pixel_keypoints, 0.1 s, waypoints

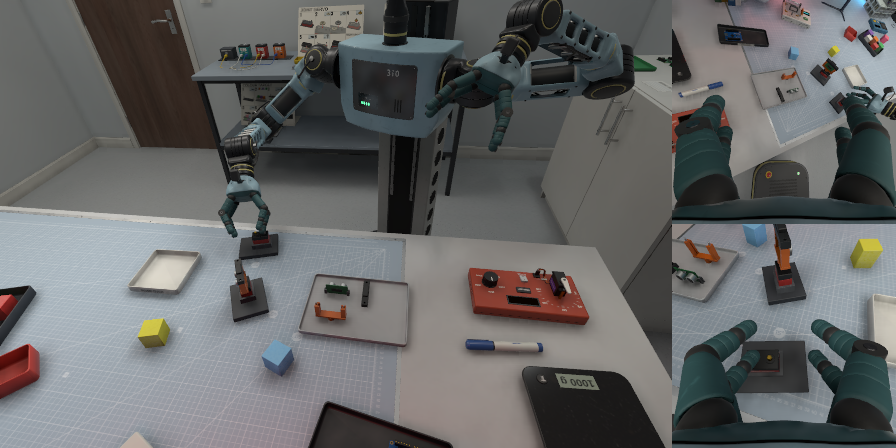R -223 12 866, 14 96 -25, -99 13 -5, 52, tips 19 -34 131, 19 35 131, -19 35 132, -19 -35 132. L 233 -182 632, -54 84 7, -81 -54 24, 112, tips 19 66 131, 19 -66 131, -19 -66 131, -19 66 131. Base. Camera 616, -6 -78 -63

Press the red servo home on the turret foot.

R407440500426504502394509500t500494500i500506500m500505500r500499498 L663265500594325500658376500 B500500500
